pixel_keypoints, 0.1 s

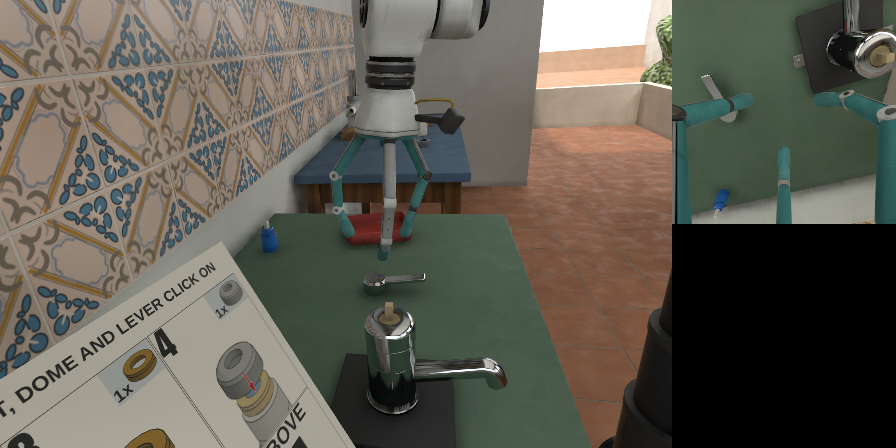R 61 18 599, -2 91 41, -86 19 -47, 78, tips 0 -45 200, 40 23 199, -39 23 199. Base. Camera 426, -8 -92 -39

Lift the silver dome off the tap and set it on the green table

R546406376579533378511557391t500499500i500500500m500500500 B500500500
